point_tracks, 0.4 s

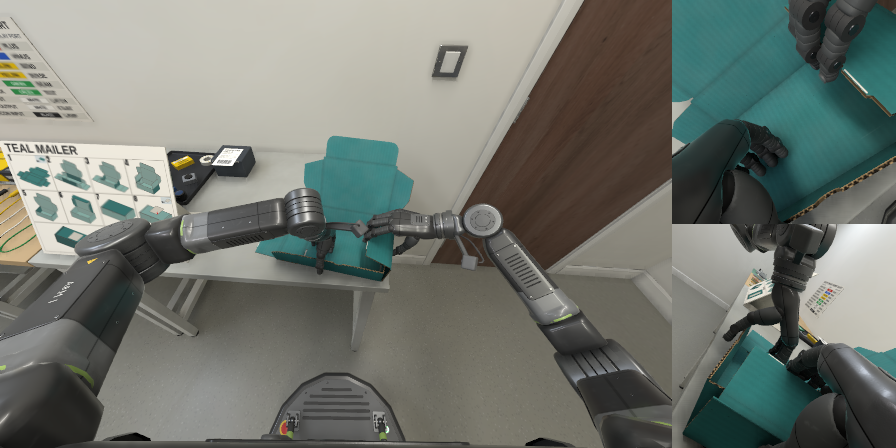R 117 54 575, -47 50 73, -85 -47 -22, 70, tips 15 7 125, 21 92 126, 5 91 125, -13 92 121, -28 93 108. L -30 92 595, -6 84 54, -22 52 -83, 69, tips 15 -5 124, 21 -90 126, 4 -88 125, -13 -84 122, -27 -85 109. Base. Camera 1383, 0 -67 -75
0: (414.4, 220.3, 0.488)
1: (394.5, 251.8, 0.585)
2: (366.1, 236.0, 0.565)
3: (0.015, 0.007, 0.125)
4: (0.021, 0.092, 0.126)
5: (0.005, 0.091, 0.125)
6: (-0.013, 0.092, 0.121)
7: (-0.028, 0.093, 0.108)
10: (325.1, 219.3, 0.530)
11: (318.9, 269.2, 0.558)
12: (327.8, 247.4, 0.632)
13: (0.015, -0.005, 0.124)
14: (0.021, -0.090, 0.126)
15: (0.004, -0.088, 0.125)
16: (-0.013, -0.084, 0.122)
17: (-0.027, -0.085, 0.109)
base: (0.000, 0.000, 0.000)

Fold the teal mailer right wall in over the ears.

0: (402.6, 218.9, 0.492)
1: (392.0, 251.2, 0.586)
2: (367.6, 242.1, 0.582)
3: (0.015, 0.020, 0.124)
4: (0.021, 0.078, 0.125)
5: (0.005, 0.086, 0.125)
6: (-0.013, 0.087, 0.121)
7: (-0.027, 0.086, 0.110)
10: (325.3, 221.0, 0.534)
11: (318.7, 270.6, 0.560)
12: (327.4, 249.6, 0.634)
13: (0.015, -0.007, 0.124)
14: (0.021, -0.088, 0.126)
15: (0.004, -0.087, 0.125)
16: (-0.013, -0.083, 0.122)
